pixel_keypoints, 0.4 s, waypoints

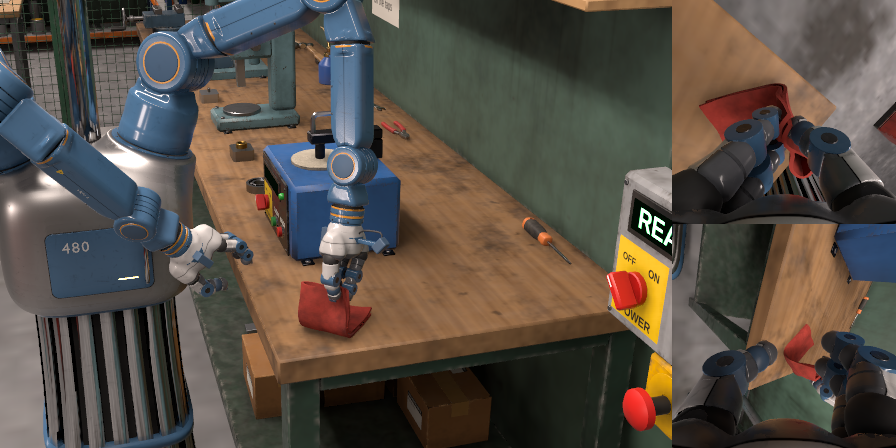R -202 90 1627, 57 49 66, 57 -81 10, 39, tips 0 -18 116, 15 44 118, -15 44 118. L 6 112 1604, -11 98 16, -54 8 -84, 0, tips 0 13 119, 13 -10 120, -17 -7 119. Camera 1682, 0 -92 -40

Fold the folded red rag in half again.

Rt500499501i500500500m500500500 L520492524503589511509590511t500483489i503511494m502508496
